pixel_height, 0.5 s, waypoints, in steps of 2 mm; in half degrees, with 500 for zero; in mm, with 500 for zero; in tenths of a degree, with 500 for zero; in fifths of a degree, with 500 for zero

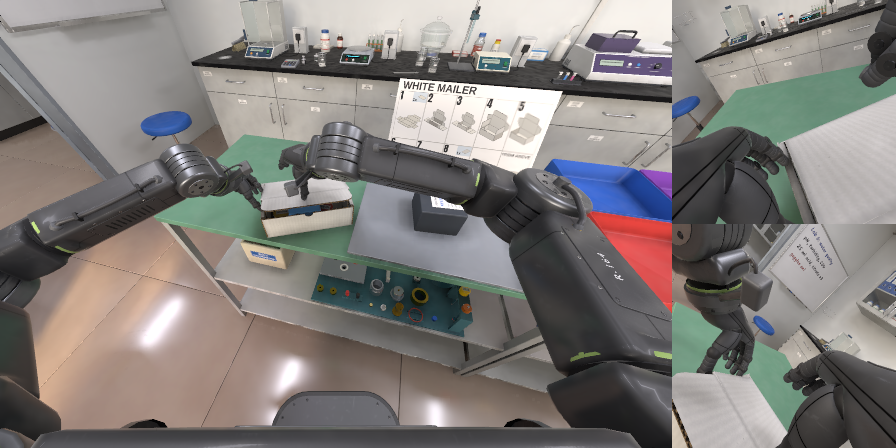R -93 306 403, -20 94 27, -57 -34 75, 81, tips 15 -4 104, 18 88 105, 3 89 105, -11 90 102, -24 88 85. L -199 385 435, 37 92 9, 27 -2 -96, 61, tips 14 -2 104, 19 -76 106, 4 -76 105, -11 -77 102, -23 -77 91. Base. Head 0 48. Camera 1270, 0 74 67, 100 0 0

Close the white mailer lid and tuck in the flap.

R296194465504500503501t499498499i500501499m500500500r500500500l500500500 L259200438500499501499t498499500i499501500m500500500r500500500l500499500 B500500500 E499500
